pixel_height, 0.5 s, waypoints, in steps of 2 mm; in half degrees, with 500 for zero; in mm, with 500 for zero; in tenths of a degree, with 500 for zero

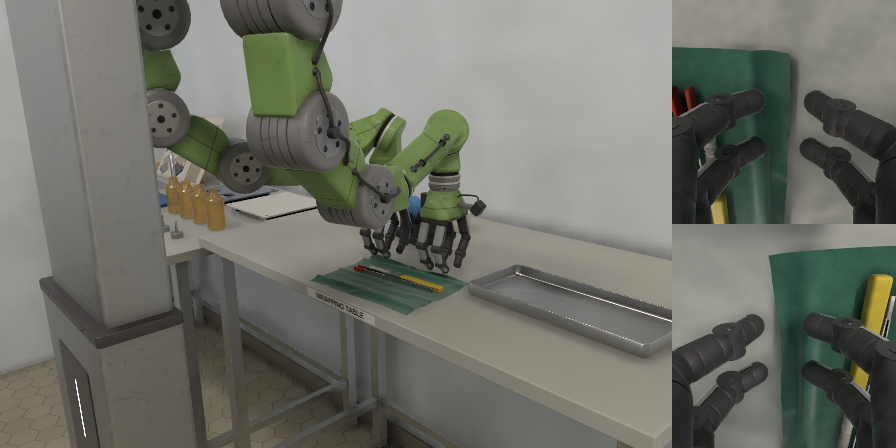R 197 407 1145, 0 100 0, -72 0 -70, 24, tips 18 -20 147, 18 20 147, -18 20 147, -18 -20 147. L 93 408 1253, 0 100 0, 72 0 69, 24, tips 18 20 147, 18 -20 147, -18 -20 147, -18 20 147. Base. Camera 1321, -1 27 96, 100 4 0

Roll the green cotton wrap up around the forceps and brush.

R443269448500495500500t500500500i500500500m500500500r500500500 L387255447500497500501t500500500i500500500m500500500r500500500 B500500500
